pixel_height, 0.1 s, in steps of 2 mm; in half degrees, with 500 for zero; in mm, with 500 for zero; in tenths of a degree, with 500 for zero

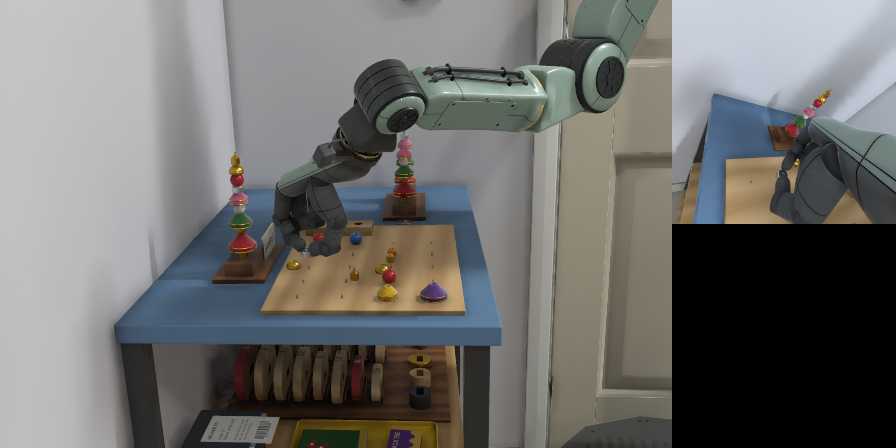R -53 332 972, -6 100 4, -70 -7 71, 4, tips 22 38 129, 24 69 131, 8 54 77, -14 51 68. Base. Camera 1155, -1 29 96, 100 4 0

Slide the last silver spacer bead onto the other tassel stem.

R320234418501499499496t500505498i500495498m500500500r500500500 B500500500
